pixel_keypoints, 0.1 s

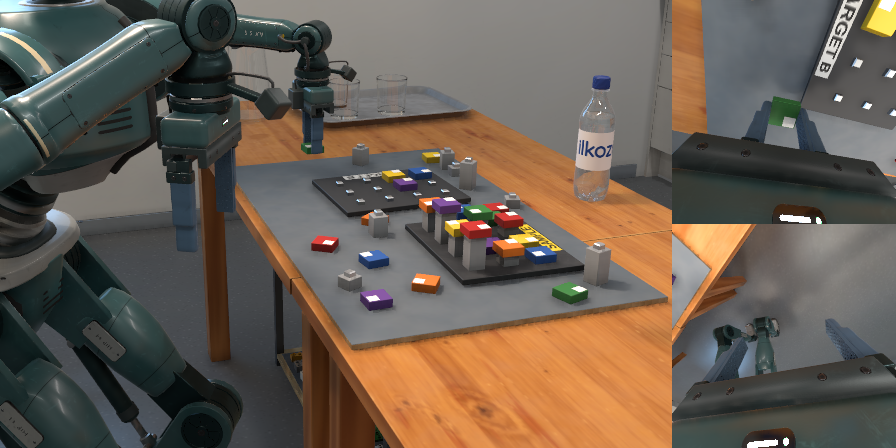R -136 -5 967, 0 94 35, -21 34 -92, 110. L -46 -156 1803, -1 94 35, 37 33 -87, 35. Base. Camera 1308, 0 -94 -35

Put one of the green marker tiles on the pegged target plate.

R366325500 L491300477496397479487387476 B500500500
